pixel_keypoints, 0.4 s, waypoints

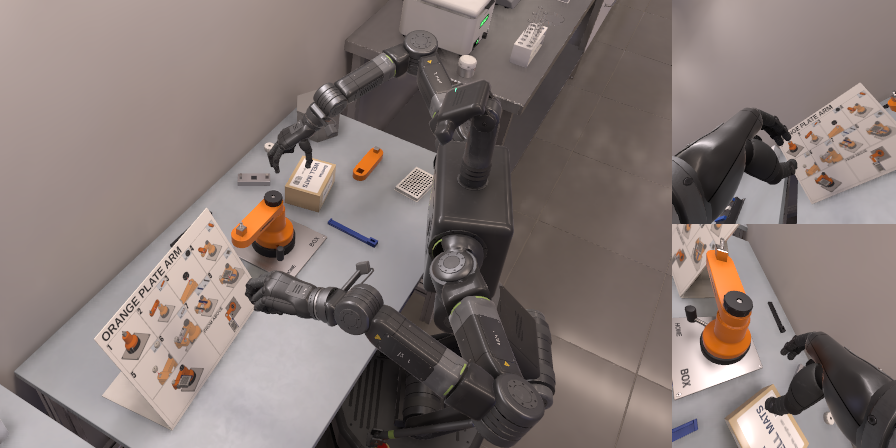R -123 -163 1864, -5 74 67, -98 11 -19, 72, tips 15 3 124, 24 90 125, 7 90 125, -10 40 66, -21 39 60. L -137 151 1293, -54 41 73, 74 64 19, 30, tips 15 -24 124, 24 -69 126, 6 -69 125, -10 -40 66, -22 -40 59. Base. Camera 1423, 7 -68 -73

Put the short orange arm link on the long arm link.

R463349527476394531452410519t500500500i500500500m500500500r500500500l500500499 L460582500t500500501i501500500m500500500r500500500l500500500 B500500500
